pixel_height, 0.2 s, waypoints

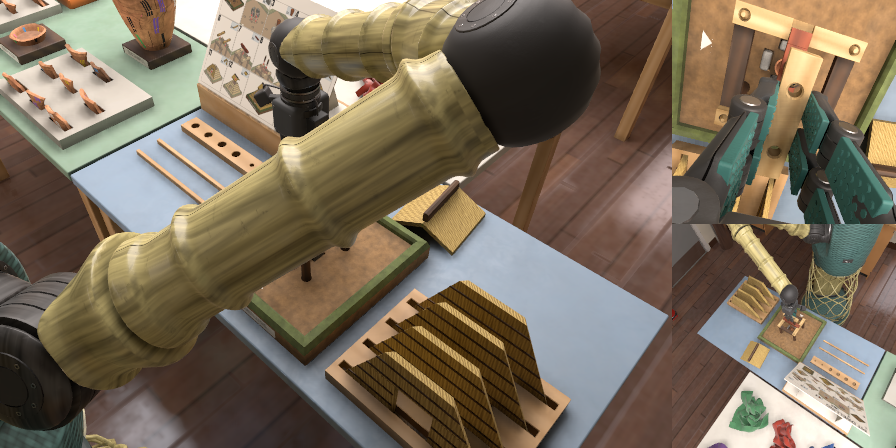R -56 661 780, -1 100 0, 70 0 72, 20. Base. Camera 877, 0 72 70, 100 0 0

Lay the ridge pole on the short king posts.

R303168210500499500491 B500500500
